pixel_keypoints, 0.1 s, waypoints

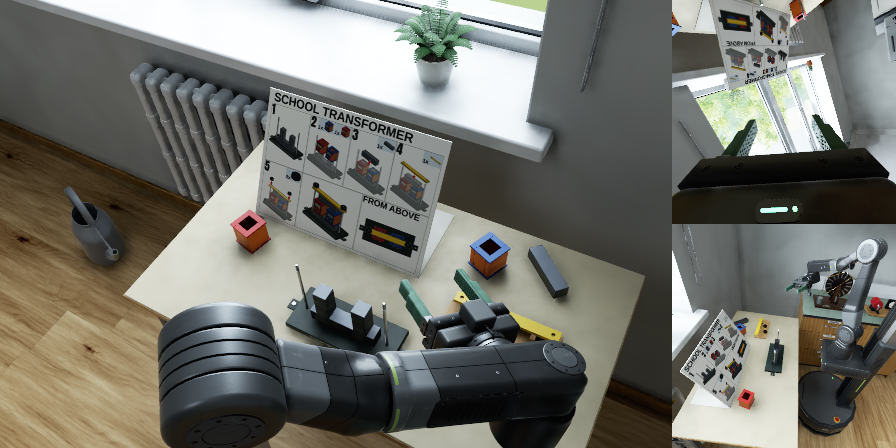R 137 84 873, -37 -60 71, -92 14 -36, 78. Base. Camera 1110, -10 -63 -77

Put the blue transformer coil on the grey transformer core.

R655656534635560531576600548 B500500500
